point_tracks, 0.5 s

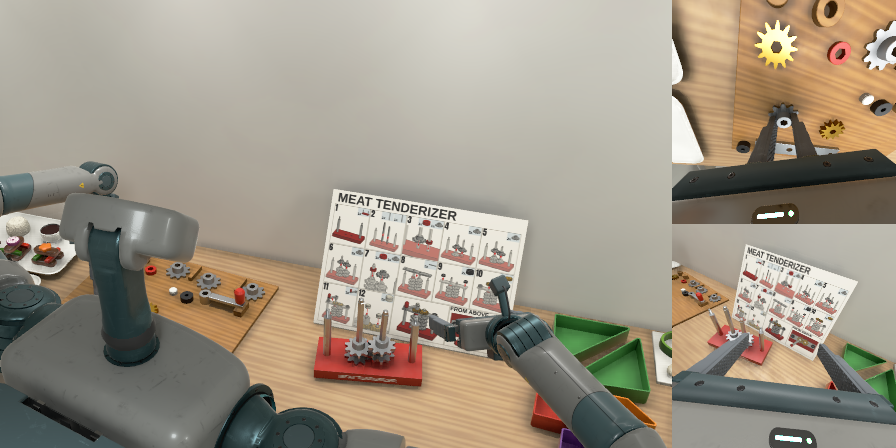R 245 173 1422, -15 -2 99, 99 -8 15, 128. L -520 152 1765, 0 97 25, 100 -2 8, 25. Base. Camera 1169, 2 -82 -57
0: (492.8, 328.3, 1.303)
1: (430.3, 322.0, 1.411)
2: (508.3, 314.3, 1.433)
10: (100.6, 239.1, 1.735)
11: (115.0, 290.0, 1.766)
12: (94.5, 290.6, 1.763)
base: (0.000, 0.000, 0.000)

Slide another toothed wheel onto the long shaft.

10: (99.4, 230.3, 1.720)
11: (108.1, 282.0, 1.751)
12: (99.0, 282.2, 1.749)
